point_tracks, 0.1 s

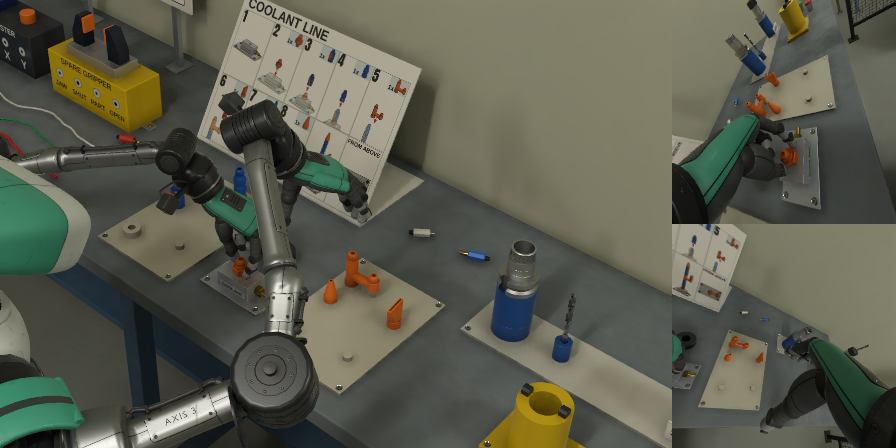R -28 -7 1580, -3 79 62, 86 -29 41, 96, tips 15 -12 123, 21 106 124, 4 106 125, -13 107 122, -28 104 102. L -156 65 1842, -3 79 62, -98 -16 16, 4, tips -2 -33 124, 32 -61 126, 7 -43 70, -10 -40 64, -22 -40 57. Camera 1249, 3 -79 -62
0: (316.6, 147.4, 1.506)
1: (278.6, 229.8, 1.557)
2: (350.2, 206.1, 1.604)
3: (0.015, -0.012, 0.123)
4: (0.021, 0.106, 0.124)
5: (0.004, 0.106, 0.125)
6: (-0.013, 0.107, 0.122)
7: (-0.028, 0.104, 0.102)
10: (238.5, 204.4, 1.768)
11: (233.4, 261.4, 1.844)
12: (247.5, 263.8, 1.840)
13: (-0.002, -0.033, 0.124)
14: (0.032, -0.061, 0.126)
15: (0.007, -0.043, 0.070)
16: (-0.010, -0.040, 0.064)
17: (-0.022, -0.040, 0.057)

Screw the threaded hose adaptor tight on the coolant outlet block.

0: (316.5, 147.4, 1.506)
1: (278.5, 229.8, 1.557)
2: (350.1, 206.0, 1.604)
10: (238.6, 204.6, 1.768)
11: (230.9, 261.1, 1.845)
12: (250.2, 264.4, 1.840)
13: (0.004, -0.026, 0.124)
14: (0.025, -0.068, 0.126)
16: (-0.010, -0.040, 0.063)
